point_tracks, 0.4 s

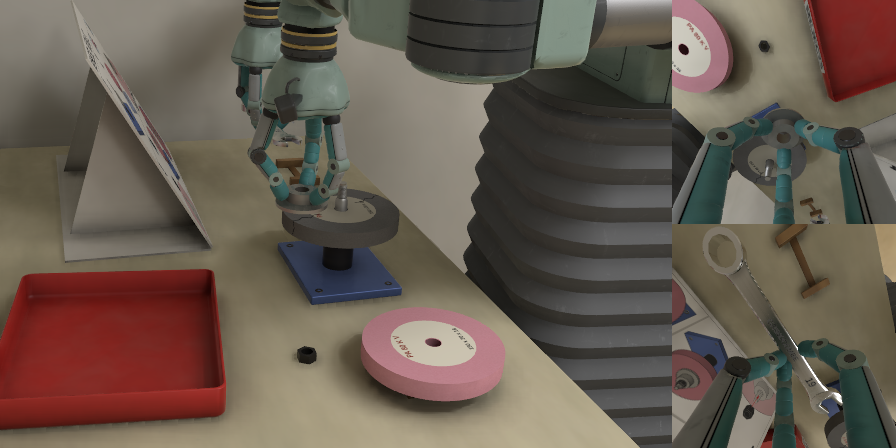R -114 -157 1268, -6 91 40, 75 31 -59, 9, tips 0 -5 145, 24 12 146, -5 3 145. L -39 -42 936, -6 91 40, -95 7 -32, 30, tips 0 22 146, 20 -11 146, -21 -12 146. Base. Camera 493, 6 -91 -40
0: (262.3, 42.7, 1.220)
1: (253.9, 118.7, 1.277)
2: (267.3, 123.2, 1.260)
3: (0.000, -0.005, 0.145)
4: (0.024, 0.012, 0.146)
5: (-0.005, 0.003, 0.145)
10: (305.9, 81.9, 0.888)
11: (279.4, 187.2, 0.928)
12: (321.8, 184.5, 0.944)
13: (0.000, 0.022, 0.146)
14: (0.020, -0.011, 0.146)
15: (-0.021, -0.012, 0.146)
base: (0.000, 0.000, 0.000)

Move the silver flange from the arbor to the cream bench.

0: (262.4, 42.4, 1.220)
1: (252.7, 117.9, 1.279)
2: (268.6, 123.3, 1.259)
3: (0.000, 0.015, 0.131)
4: (-0.005, -0.003, 0.128)
5: (0.022, -0.013, 0.122)
10: (283.0, 180.9, 0.891)
11: (263.8, 281.0, 0.933)
12: (293.8, 278.1, 0.945)
13: (0.000, 0.008, 0.140)
14: (0.005, -0.004, 0.138)
15: (-0.005, -0.002, 0.138)
